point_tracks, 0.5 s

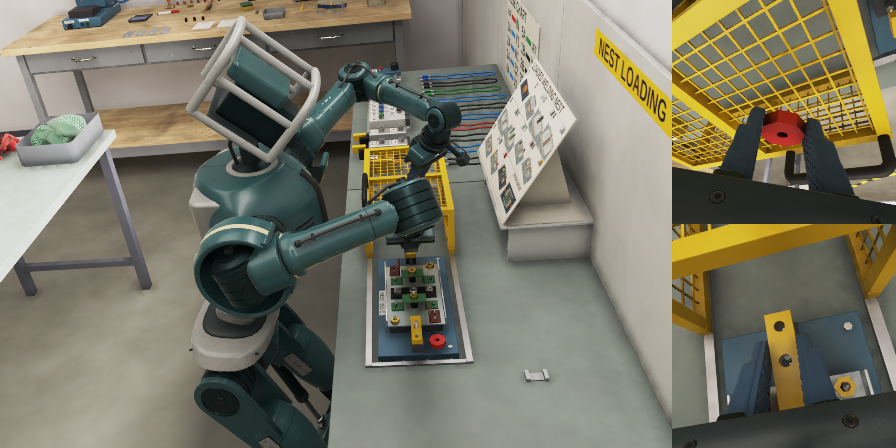R 180 46 1593, 11 30 95, 99 -6 -10, 22. L 199 -115 1645, -22 61 76, -70 44 -56, 32. Base. Camera 986, -11 -84 -52
0: (408.9, 227.7, 1.479)
1: (400.4, 242.5, 1.595)
2: (417.7, 241.6, 1.591)
10: (430.4, 143.7, 1.554)
11: (407.7, 181.6, 1.631)
12: (421.0, 173.2, 1.660)
base: (0.000, 0.000, 0.000)

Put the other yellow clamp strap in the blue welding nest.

0: (408.7, 227.0, 1.485)
1: (404.6, 241.6, 1.600)
2: (413.0, 241.1, 1.598)
10: (430.3, 143.6, 1.554)
11: (411.8, 178.9, 1.640)
12: (416.9, 175.7, 1.651)
